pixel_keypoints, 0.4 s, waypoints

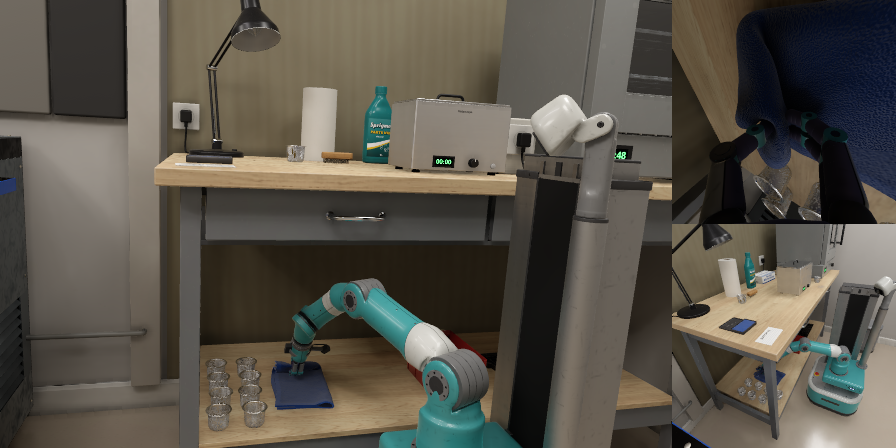R -128 438 1569, -22 74 63, 16 67 -73, 10, tips 0 -16 121, 10 8 122, -10 8 122. Camera 976, 5 -98 -16

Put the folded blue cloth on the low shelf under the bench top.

R464678500456699508459727492t500486501i500522501m500521501
